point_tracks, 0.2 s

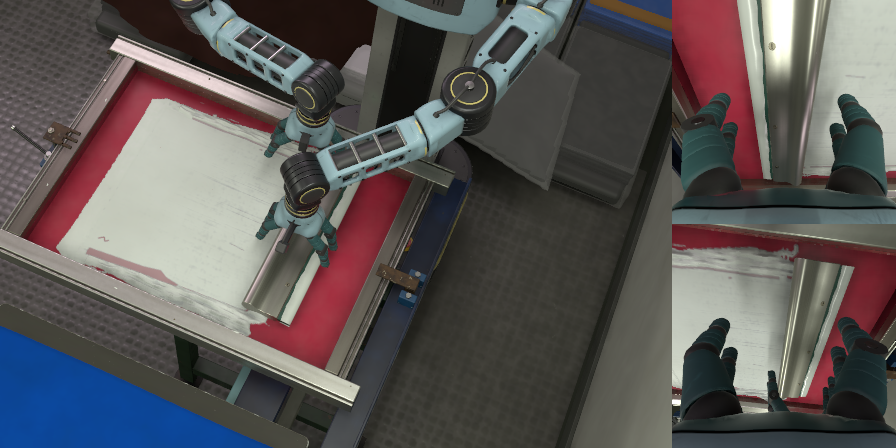R -56 -128 1930, -12 45 88, 95 30 -3, 112, tips 19 -64 131, 19 64 131, -19 64 131, -19 -64 131. L -71 28 1907, -9 46 88, -91 -39 11, 112, tips 19 64 132, 19 -64 131, -19 -64 131, -19 64 131. Camera 1778, 8 -47 -88
0: (311.1, 117.9, 1.824)
1: (270.6, 142.5, 1.932)
2: (338.8, 164.1, 1.929)
3: (0.019, -0.064, 0.131)
4: (0.019, 0.064, 0.131)
5: (-0.019, 0.064, 0.131)
6: (-0.019, -0.064, 0.131)
10: (300.2, 207.1, 1.802)
11: (263.2, 224.4, 1.915)
12: (329.3, 252.8, 1.900)
13: (0.019, 0.064, 0.132)
14: (0.019, -0.064, 0.131)
15: (-0.019, -0.064, 0.131)
16: (-0.019, 0.064, 0.131)

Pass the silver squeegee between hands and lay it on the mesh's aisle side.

0: (311.0, 117.9, 1.824)
1: (270.5, 142.5, 1.932)
2: (338.8, 164.1, 1.929)
3: (0.019, -0.065, 0.131)
10: (299.8, 214.4, 1.823)
11: (263.2, 231.1, 1.936)
12: (328.6, 259.2, 1.922)
16: (-0.019, 0.063, 0.131)
